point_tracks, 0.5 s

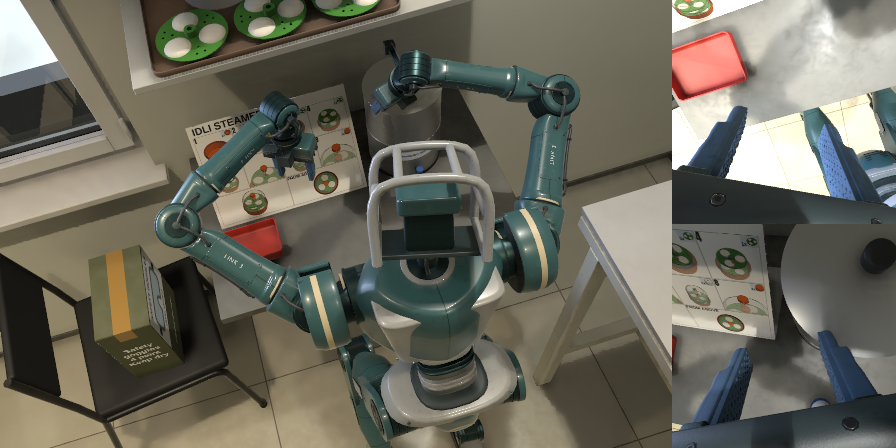R 119 -285 1517, -19 13 97, 80 -55 23, 56. L -89 -117 1470, 11 52 84, 96 15 -23, 60. Base. Camera 1491, -11 -52 -84
0: (400.9, 83.4, 1.400)
1: (373.0, 109.1, 1.508)
2: (398.5, 92.8, 1.526)
10: (286.1, 137.6, 1.368)
11: (312.5, 173.7, 1.461)
12: (278.8, 168.9, 1.479)
base: (0.000, 0.000, 0.000)

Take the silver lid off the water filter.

0: (400.9, 83.5, 1.400)
1: (373.0, 109.2, 1.508)
2: (398.5, 92.8, 1.525)
10: (286.1, 137.7, 1.368)
11: (312.5, 173.8, 1.460)
12: (278.8, 169.0, 1.478)
base: (0.072, -0.055, -0.023)
